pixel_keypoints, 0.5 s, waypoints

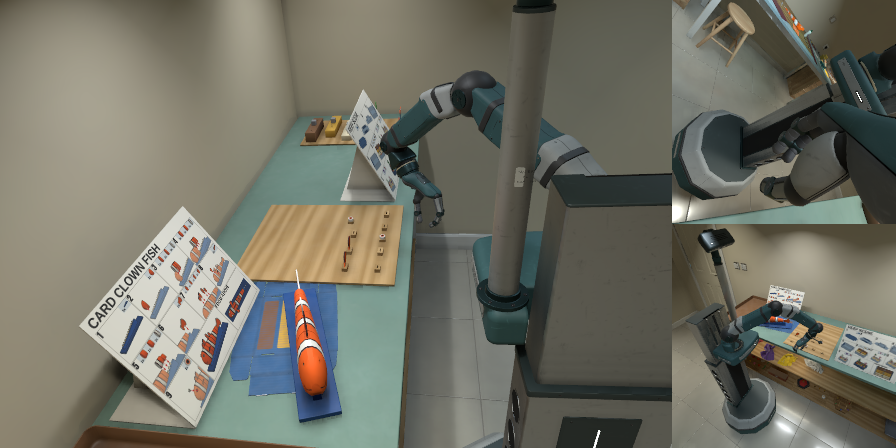R 255 -10 1369, 0 95 31, 71 21 -67, 30, tips 16 24 125, 24 70 125, 6 69 125. Base. Camera 1637, -9 -85 -52

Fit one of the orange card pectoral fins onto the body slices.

R591431501582490501596496501t500500500i500500500m500498500 B559503557
